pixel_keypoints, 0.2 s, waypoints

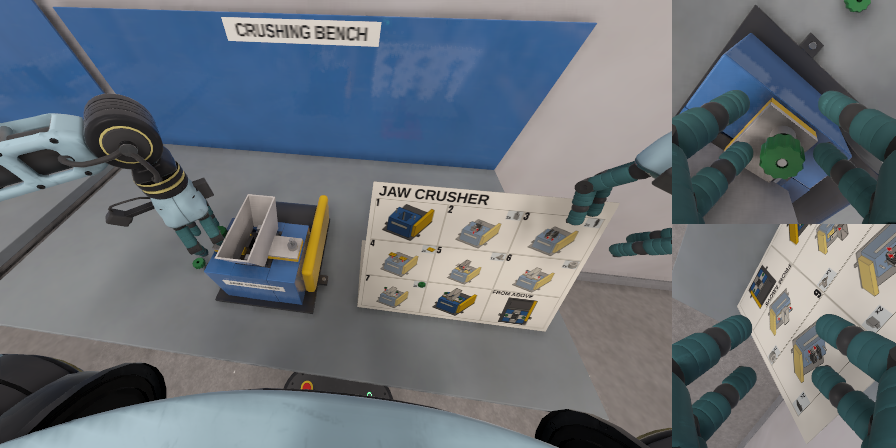R 355 4 292, 1 61 79, -42 -72 55, 36, tips 19 -26 131, 19 26 131, -19 26 131, -19 -26 131. L -252 24 443, 0 61 80, -55 -66 51, 40, tips 19 28 131, 19 -28 131, -19 -28 131, -19 28 131. Camera 549, 0 -61 -80

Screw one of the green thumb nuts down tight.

R881381500797529496745478504t500500501i500500500m500500500r500501500 L338452500370504495376530505t500496500i500504499m500505499r500495499
